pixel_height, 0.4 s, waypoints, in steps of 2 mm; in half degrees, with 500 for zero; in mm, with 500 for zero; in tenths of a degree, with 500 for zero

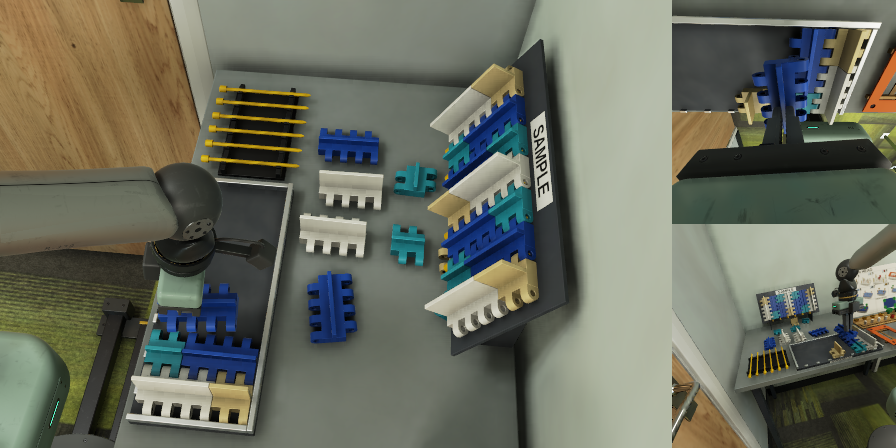R -189 765 372, -17 98 0, 1 0 -100, 5. Base. Camera 1695, 0 84 54, 100 0 0

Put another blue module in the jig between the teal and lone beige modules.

R176304445500512500495 B500500500
